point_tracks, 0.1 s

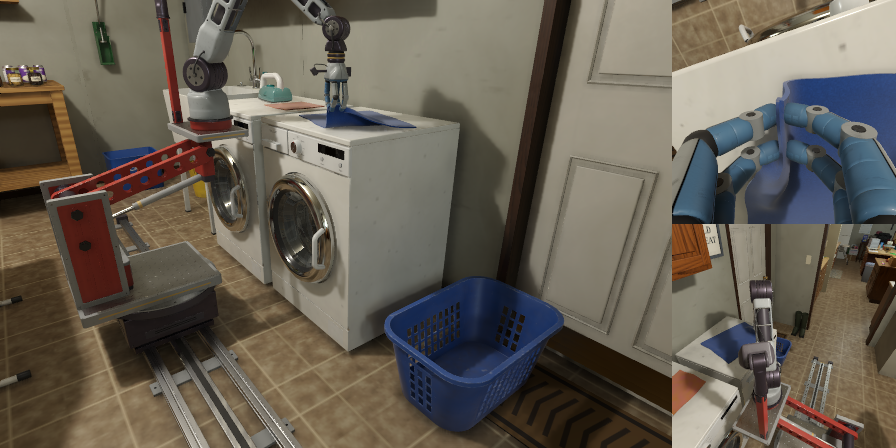R -1 -405 1460, -1 92 40, -36 -37 85, 0, tips 18 -10 143, 18 5 142, -18 7 143, -18 -9 143. Base. Camera 1122, 0 -92 -39
0: (335.1, 70.6, 1.412)
1: (335.8, 107.5, 1.451)
2: (333.7, 106.7, 1.468)
3: (0.018, -0.010, 0.143)
4: (0.018, 0.005, 0.142)
5: (-0.018, 0.007, 0.143)
6: (-0.018, -0.009, 0.143)
base: (0.000, 0.000, 0.000)

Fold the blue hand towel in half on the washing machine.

0: (330.8, 59.8, 1.431)
1: (331.5, 96.5, 1.470)
2: (329.5, 95.8, 1.487)
3: (0.019, 0.019, 0.126)
4: (0.018, -0.030, 0.115)
5: (-0.018, -0.031, 0.114)
6: (-0.018, 0.030, 0.115)
